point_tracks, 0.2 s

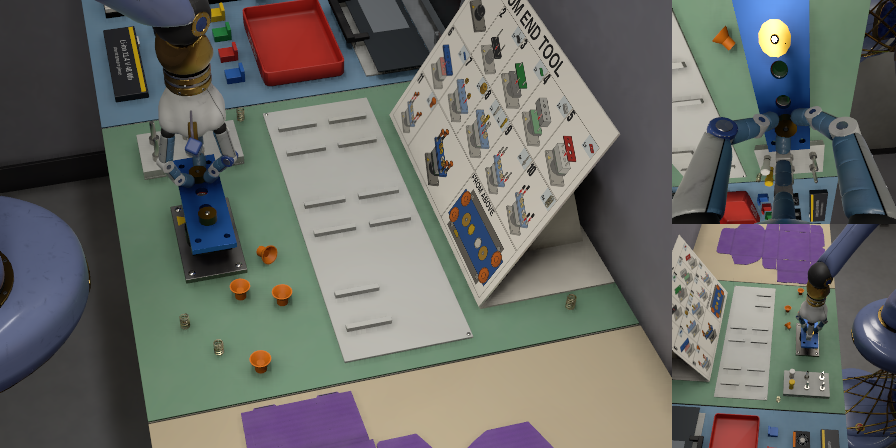R -187 -71 1527, 1 73 69, -92 -26 28, 18, tips 0 -15 144, 17 8 146, -17 8 146. Base. Camera 1092, 0 -73 -69
0: (189.8, 100.2, 1.445)
1: (210.8, 174.3, 1.522)
2: (185.7, 167.3, 1.533)
3: (0.000, -0.015, 0.144)
4: (0.017, 0.008, 0.146)
5: (-0.017, 0.008, 0.146)
base: (0.000, 0.000, 0.000)

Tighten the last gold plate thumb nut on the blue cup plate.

0: (190.3, 99.9, 1.444)
1: (204.0, 174.8, 1.520)
2: (193.3, 166.5, 1.533)
3: (0.000, -0.008, 0.141)
4: (0.000, 0.001, 0.138)
5: (-0.001, 0.001, 0.138)
